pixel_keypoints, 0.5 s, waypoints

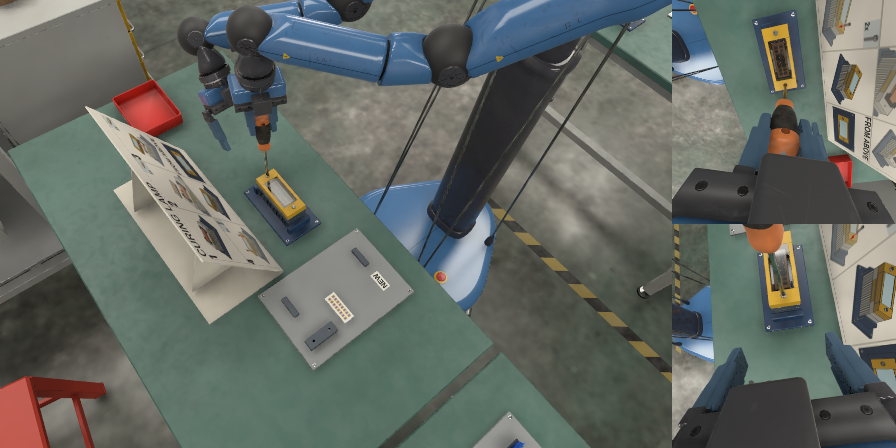R -208 -204 1094, 33 78 53, -76 55 -34, 92. L -146 -195 953, -5 47 88, -96 23 -18, 31. Base. Camera 1824, 5 -48 -88

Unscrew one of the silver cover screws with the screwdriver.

R384290500 L420282497421351500431348494 B500500500
